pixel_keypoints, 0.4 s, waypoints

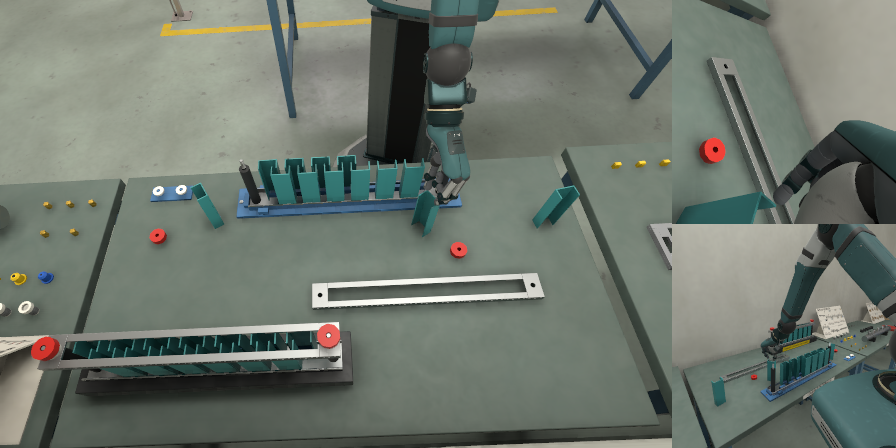R 192 -62 760, -23 58 78, 36 80 -49, 13, tips 15 27 124, 15 66 125, 7 44 73. Base. Camera 773, -4 -50 -86

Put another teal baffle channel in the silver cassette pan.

R617388482595441495598458498t500502500i500499501m500500502 B500500500
